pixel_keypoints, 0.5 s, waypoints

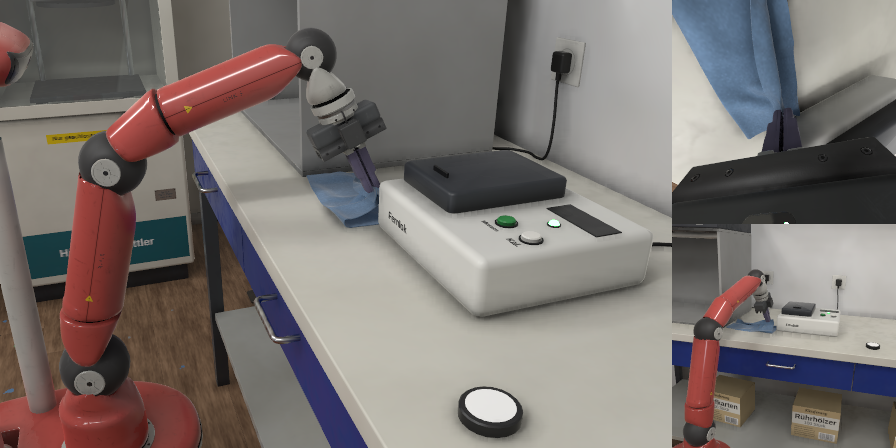R 55 -66 1044, 42 83 36, 87 -48 9, 2. Camera 1315, 0 -92 -40

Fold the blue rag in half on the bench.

R512355506534459505550447506
